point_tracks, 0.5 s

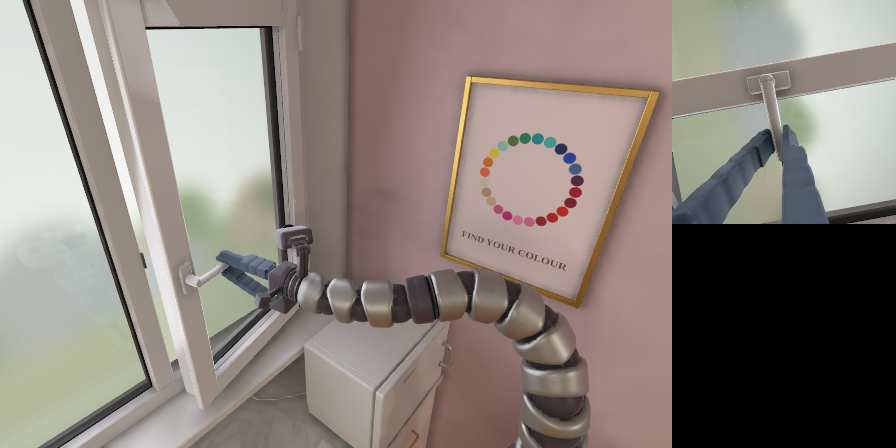R -254 79 881, -89 -25 39, 4 -88 -48, 16. Camera 2105, 0 -89 -46
0: (266.9, 273.5, 0.835)
1: (225.0, 264.0, 0.890)
2: (223.4, 250.9, 0.873)

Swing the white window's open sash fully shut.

0: (237.2, 270.4, 0.844)
1: (203.7, 254.0, 0.910)
2: (202.6, 247.0, 0.900)
